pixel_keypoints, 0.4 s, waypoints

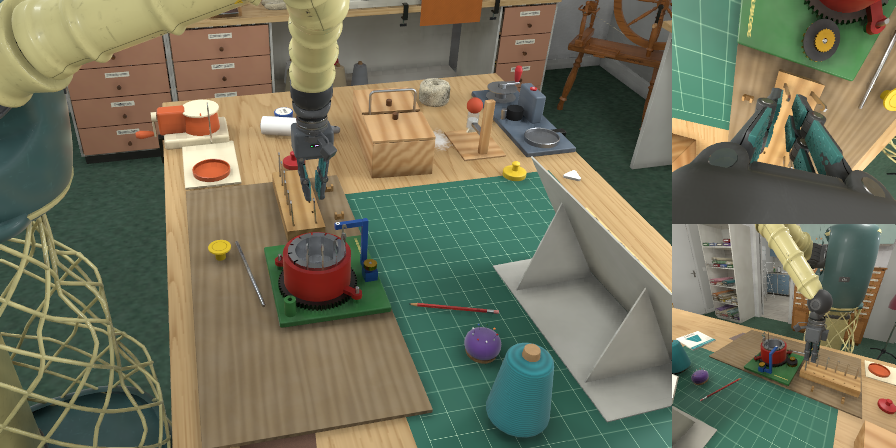R -49 -79 1464, 0 81 58, -98 12 -18, 16. Base. Camera 919, 0 -81 -58

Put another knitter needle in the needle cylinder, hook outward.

R476386511 B500500500
